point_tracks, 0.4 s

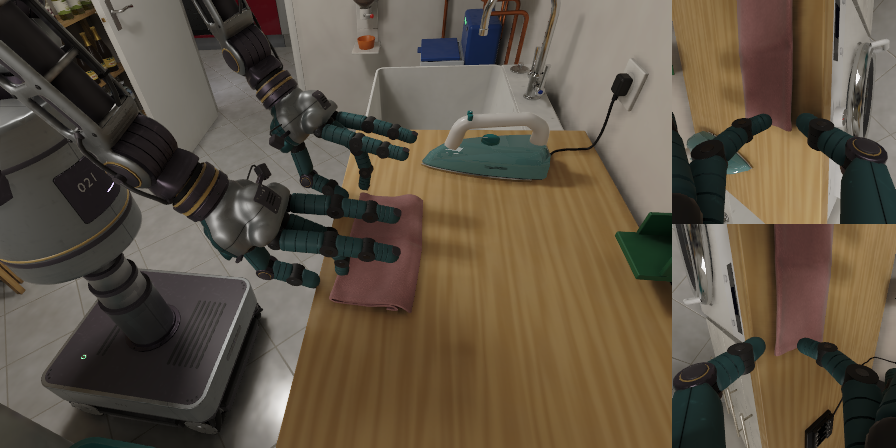R -22 84 676, 69 52 50, 71 -37 -60, 47, tips 0 -43 233, 37 164 206, 0 33 235, -37 164 206. L 32 -86 841, 61 75 26, -71 36 60, 36, tips 0 33 232, 37 -161 210, 0 -31 235, -37 -164 207. Camera 1489, -9 -72 -69
0: (270.6, 236.2, 0.615)
1: (310.0, 274.8, 0.696)
2: (336.0, 263.8, 0.656)
3: (0.000, -0.043, 0.233)
4: (0.037, 0.164, 0.206)
5: (0.000, 0.033, 0.235)
6: (-0.037, 0.164, 0.206)
10: (315.9, 141.3, 0.810)
11: (340.2, 189.8, 0.858)
12: (358.4, 179.2, 0.824)
13: (0.000, 0.033, 0.232)
14: (0.037, -0.161, 0.210)
15: (0.000, -0.031, 0.235)
16: (-0.037, -0.164, 0.207)

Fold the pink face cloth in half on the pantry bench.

0: (269.3, 234.6, 0.614)
1: (307.3, 274.2, 0.698)
2: (336.5, 261.7, 0.652)
3: (0.000, -0.044, 0.232)
5: (0.000, 0.041, 0.235)
10: (314.5, 140.1, 0.808)
11: (335.7, 190.6, 0.863)
12: (360.5, 176.3, 0.817)
13: (0.000, 0.044, 0.232)
14: (0.037, -0.166, 0.205)
15: (0.000, -0.040, 0.235)
16: (-0.037, -0.164, 0.206)
